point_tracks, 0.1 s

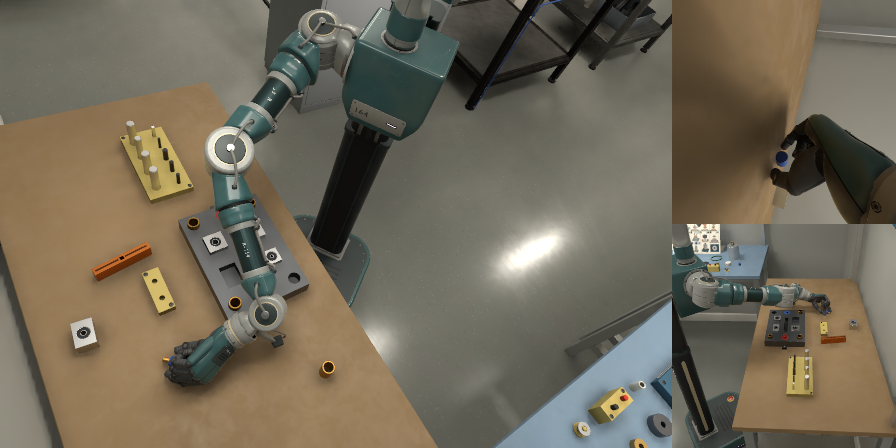R -324 280 920, -92 8 39, -18 80 -58, 19, tips 15 23 124, 15 71 126, 6 44 74, -10 40 66, -22 39 60. Base. Camera 980, 21 -54 -81
0: (223.4, 363.9, 0.873)
1: (178.3, 352.0, 0.931)
2: (171.0, 370.9, 0.908)
3: (0.015, 0.023, 0.124)
4: (0.015, 0.071, 0.126)
5: (0.006, 0.044, 0.074)
6: (-0.010, 0.040, 0.066)
7: (-0.022, 0.039, 0.060)
base: (0.000, 0.000, 0.000)

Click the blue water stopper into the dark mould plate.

0: (223.7, 363.2, 0.872)
1: (178.6, 351.4, 0.930)
2: (171.2, 370.2, 0.908)
3: (0.015, 0.023, 0.125)
5: (0.006, 0.043, 0.074)
6: (-0.010, 0.040, 0.067)
7: (-0.021, 0.039, 0.060)
